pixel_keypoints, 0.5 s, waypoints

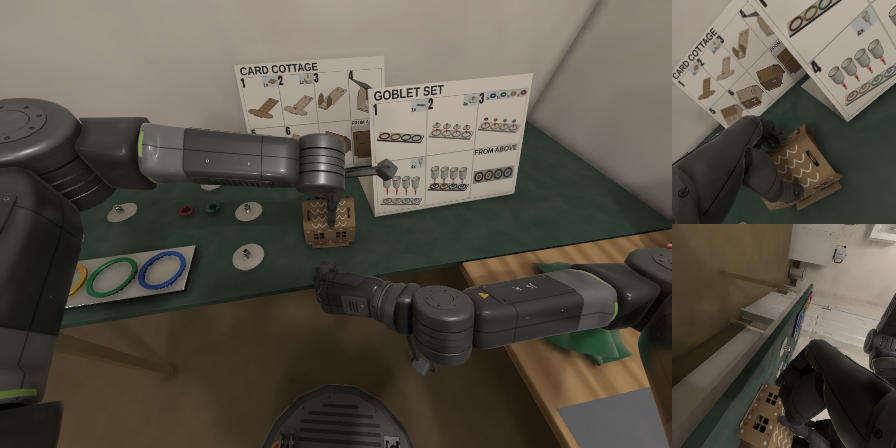R -6 98 463, -20 -33 92, -96 25 -12, 0, tips 21 44 80, 17 48 125, 6 43 74, -10 40 66, -22 39 59. L -13 -37 539, 0 63 77, 8 77 -63, 72, tips 15 -3 125, 21 -90 126, 4 -90 126, -12 -90 122, -27 -92 108. Base. Head 3 40. Camera 471, -1 -64 -77

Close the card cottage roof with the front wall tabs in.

R511634501t500500500i500501501m500500500r500500500l500500500 L504430461504516468501472464t500498499i500503500m500503500l500500500 B500500500
